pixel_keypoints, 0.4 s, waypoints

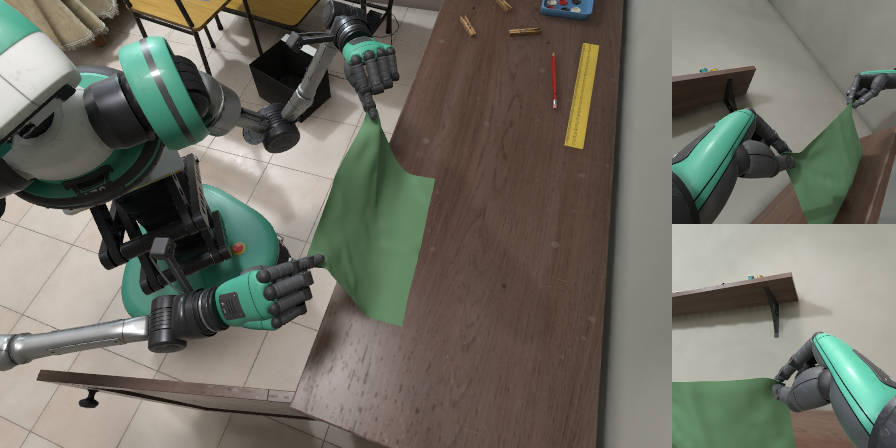R -28 51 538, 86 -32 40, 39 -10 -91, 0, tips 14 35 124, 18 48 125, 6 44 68, -10 41 60, -22 41 55. L 59 -184 658, 26 96 8, -8 -6 99, 0, tips 15 -40 126, 16 -54 126, 6 -44 68, -10 -41 60, -22 -41 55. Camera 1454, -8 -48 -88

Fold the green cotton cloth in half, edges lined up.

R365587431458528426462527423t501505499i500497499m500500500r500500500l500500500 L503176435t500489497i502509497m500500500r500500500l501501500
